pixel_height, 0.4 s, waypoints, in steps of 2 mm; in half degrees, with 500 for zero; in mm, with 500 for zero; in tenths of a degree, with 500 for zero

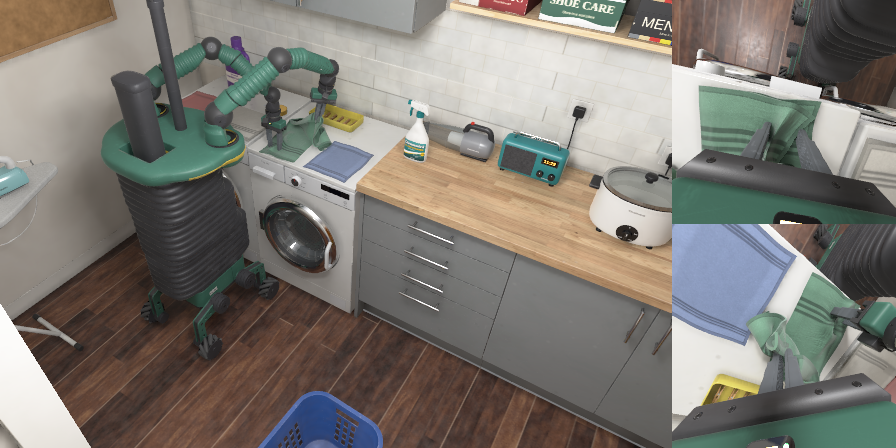R -70 1198 2122, -22 97 14, -96 -18 -22, 6. L -274 1334 2090, -2 100 1, -84 -3 54, 44. Base. Camera 2205, 1 66 75, 100 -1 0

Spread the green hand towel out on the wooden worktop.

R317116504500500501499 L276145435499500498482 B500500500
